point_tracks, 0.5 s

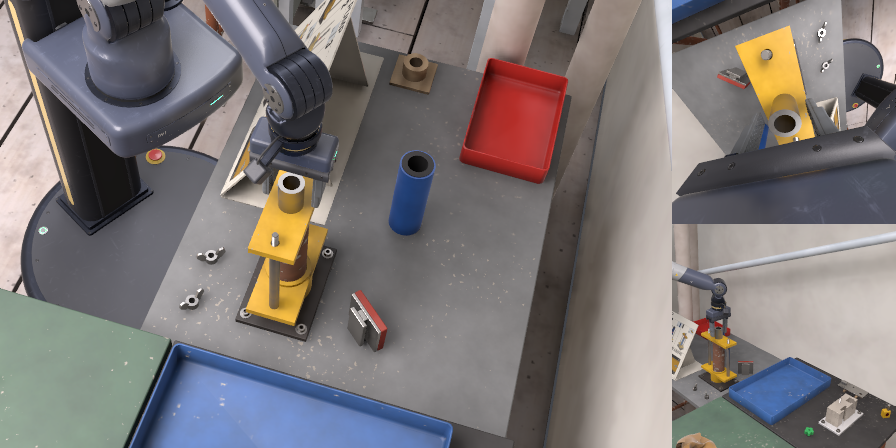R -62 -47 1311, -7 55 83, -96 -27 10, 62. Base. Camera 2080, 6 -55 -83
0: (293.7, 137.0, 1.211)
1: (318.8, 197.6, 1.307)
2: (264.0, 182.3, 1.315)
base: (0.000, 0.000, 0.000)

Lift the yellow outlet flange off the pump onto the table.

0: (293.1, 142.3, 1.220)
1: (304.8, 198.4, 1.318)
2: (277.0, 190.7, 1.322)
